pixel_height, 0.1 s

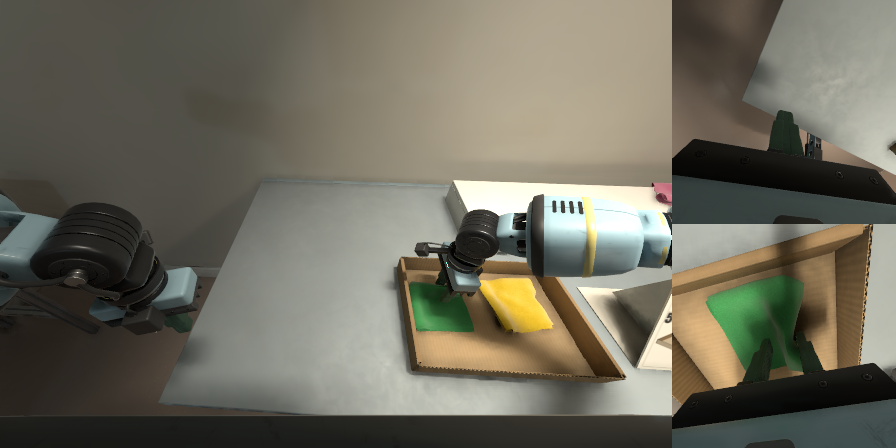R 266 537 295, 0 100 0, 5 0 100, 34. L -258 406 160, 0 100 0, 98 0 22, 0. Base. Head 0 46. Camera 577, 0 72 70, 100 0 0

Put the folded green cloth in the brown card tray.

R441287041500500500511 L182323171 B500500500
